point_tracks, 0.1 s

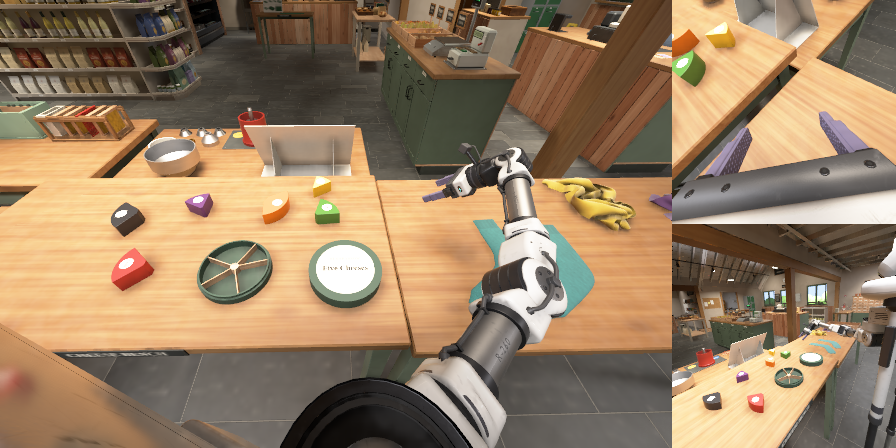R 313 -108 803, -57 18 81, 62 -56 56, 94. Base. Head 21 45. Camera 573, 0 -71 -71
0: (470.5, 177.2, 0.706)
1: (425.5, 198.3, 0.771)
2: (439.8, 181.1, 0.835)
base: (0.000, 0.000, 0.000)
head: (0.365, 0.786)

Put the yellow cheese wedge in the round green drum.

0: (466.8, 176.5, 0.707)
1: (422.2, 197.6, 0.772)
2: (436.7, 180.5, 0.835)
